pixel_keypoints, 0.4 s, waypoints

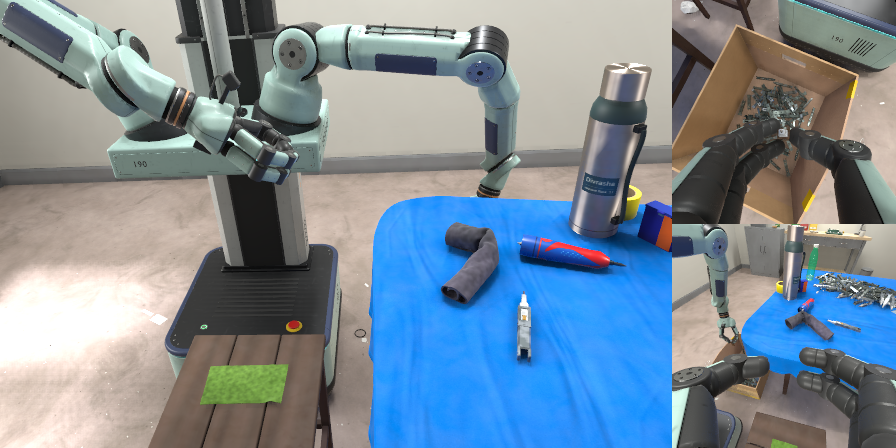R -74 -108 855, 87 37 34, 11 51 -85, 32, tips 0 -28 158, 15 27 160, -15 26 160. L 369 84 1465, -24 89 39, -39 -46 80, 6, tips 0 17 176, 15 -14 178, -15 -9 178. Camera 1277, -7 -85 -52

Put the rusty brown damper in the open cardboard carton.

R389366507455401509457422504t500500500i500500500m500500500 L641492504625545501628549506t500491497i500513495m500504498
